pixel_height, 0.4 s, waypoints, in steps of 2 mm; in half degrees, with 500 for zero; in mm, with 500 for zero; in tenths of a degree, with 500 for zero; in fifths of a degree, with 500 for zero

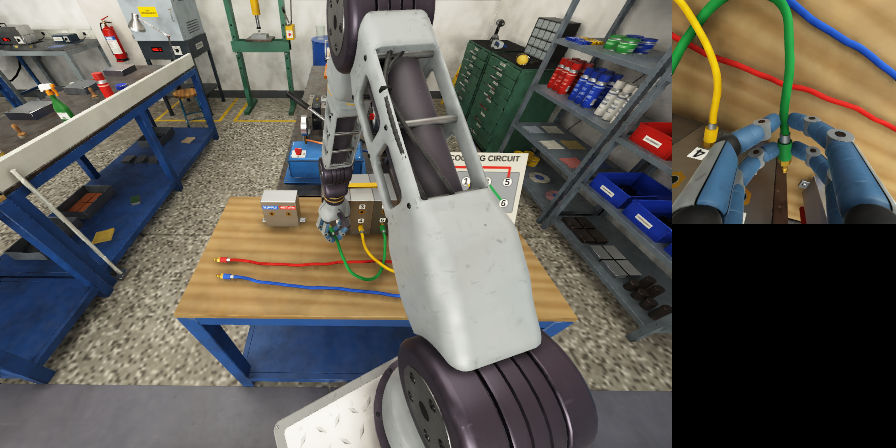R -7 624 579, -2 100 2, -91 -1 -42, 6, tips 18 -10 148, 18 11 147, -18 14 146, -18 -13 145. Base. Head -25 45. Camera 1547, 0 71 71, 100 0 0

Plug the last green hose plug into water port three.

R361226472501538500494t500530482i500462475m500465479r500533481 E499500
